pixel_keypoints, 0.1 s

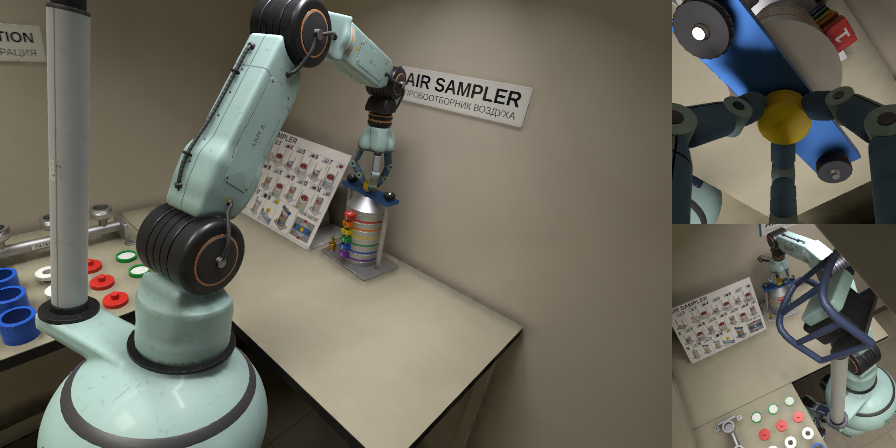R 90 -107 1047, -10 90 43, 88 28 -38, 26, tips 0 -21 145, 18 11 145, -19 10 145. Base. Camera 586, 10 -89 -43

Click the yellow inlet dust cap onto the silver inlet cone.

R540368499529435495537438503t500499500i499500500m501500500 B500500500
